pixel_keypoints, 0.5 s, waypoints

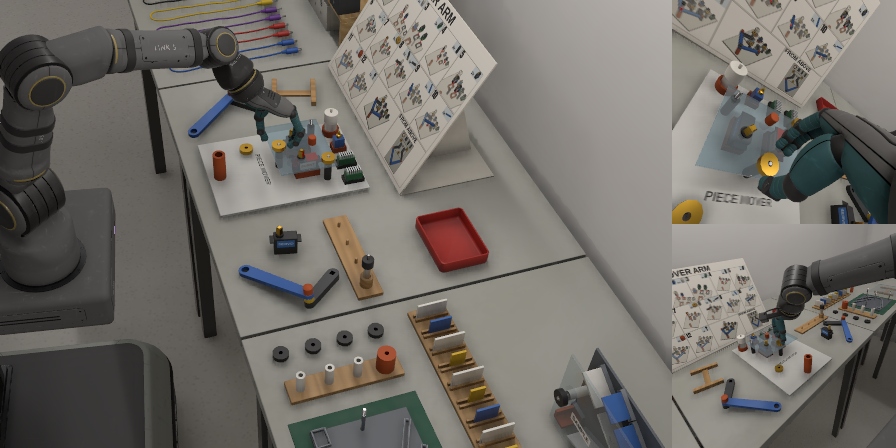R -105 -157 1647, -5 70 71, 99 14 -7, 36, tips 13 15 104, 18 64 106, 4 64 105. Camera 1134, 4 -71 -71

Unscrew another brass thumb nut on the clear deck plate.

R442290500433358509453384491t500500500i500500500m500500500
